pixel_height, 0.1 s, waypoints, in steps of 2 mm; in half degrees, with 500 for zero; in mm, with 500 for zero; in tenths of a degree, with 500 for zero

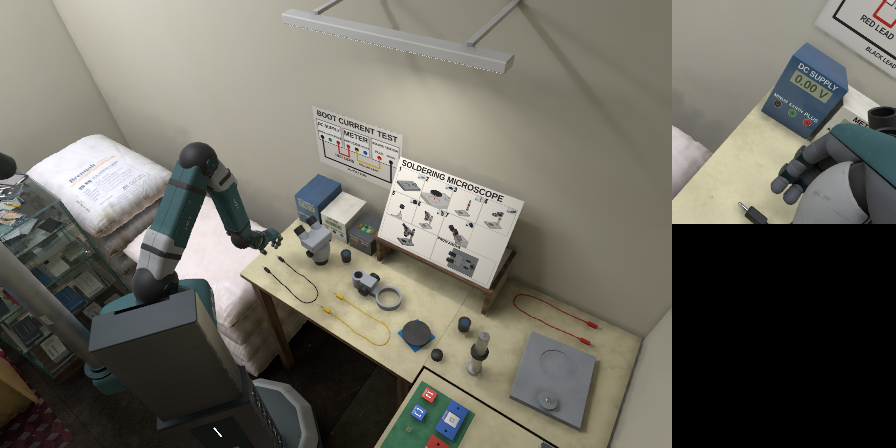R -369 1235 1077, -14 98 12, 67 0 75, 30, tips 15 25 124, 21 69 126, 4 70 125. Base. Camera 2156, -7 72 69, 100 9 0

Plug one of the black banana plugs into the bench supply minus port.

R271249456500499500496t501504499i500498500m500500500 B501500500
